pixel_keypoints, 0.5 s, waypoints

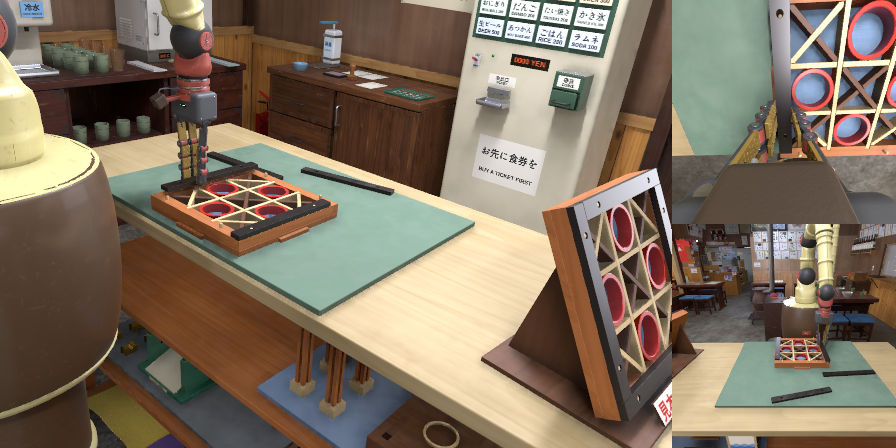R -301 -110 1210, -8 90 43, 76 33 -56, 23. Base. Camera 507, 8 -90 -42

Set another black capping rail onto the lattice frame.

R359345502355423500365429504
